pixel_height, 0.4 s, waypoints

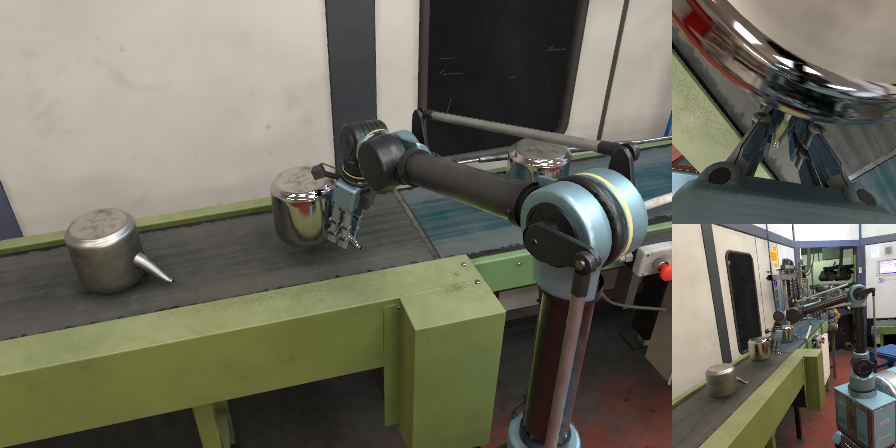R -28 777 1125, -22 97 14, 54 0 84, 19. Camera 843, -3 55 83, 100 6 0

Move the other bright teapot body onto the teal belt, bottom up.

R383223069501500500481
